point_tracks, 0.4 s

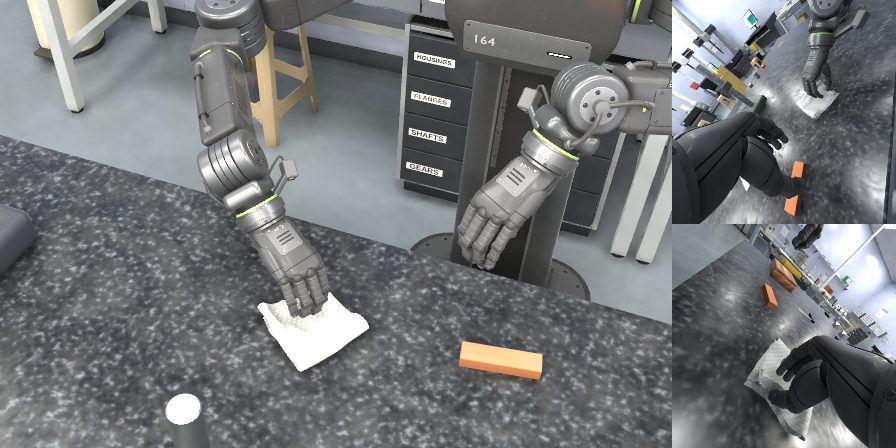R -38 96 1071, 10 78 62, 66 41 -63, 19, tips 12 23 104, 18 56 105, 4 55 105, -10 56 102, -23 57 92. L 185 19 968, 1 72 69, 85 -37 37, 49, tips 13 -8 104, 18 -70 105, 3 -70 105, -10 -70 102, -23 -72 92. Camera 836, 0 -72 -70
0: (294.3, 224.8, 0.997)
1: (296.6, 288.9, 1.083)
2: (315.7, 302.9, 1.059)
3: (0.012, 0.023, 0.104)
4: (0.018, 0.056, 0.105)
5: (0.004, 0.055, 0.105)
6: (-0.010, 0.056, 0.102)
7: (-0.023, 0.057, 0.092)
10: (503.9, 161.2, 0.885)
11: (512.4, 228.2, 0.981)
12: (467.3, 250.0, 0.955)
13: (0.013, -0.008, 0.104)
14: (0.018, -0.070, 0.105)
15: (0.003, -0.070, 0.105)
16: (-0.010, -0.070, 0.102)
17: (-0.023, -0.072, 0.092)

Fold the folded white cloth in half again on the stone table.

0: (292.8, 224.1, 1.000)
1: (297.2, 289.8, 1.084)
2: (316.2, 303.1, 1.058)
3: (0.013, 0.023, 0.104)
5: (0.004, 0.056, 0.105)
7: (-0.023, 0.058, 0.092)
10: (503.9, 161.2, 0.885)
11: (512.5, 228.1, 0.981)
12: (467.2, 250.1, 0.955)
13: (0.013, -0.009, 0.104)
15: (0.003, -0.070, 0.106)
16: (-0.011, -0.070, 0.102)
